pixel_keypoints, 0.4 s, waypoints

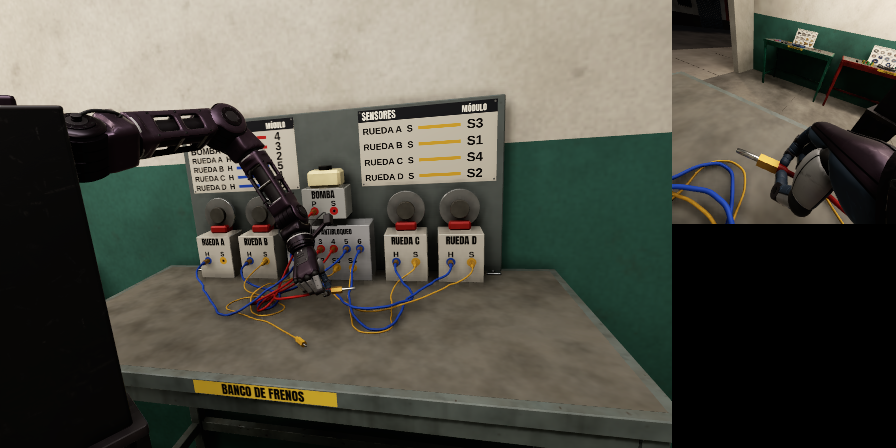R -14 154 838, 53 83 19, -14 30 -94, 0, tips 14 29 91, 16 46 92, 5 38 53, -8 36 47, -18 35 43. Base. Camera 423, -7 -97 -22

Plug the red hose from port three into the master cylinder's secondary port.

R465520503495572533497578534t502514492i503486490m500499501r500500500l500500500
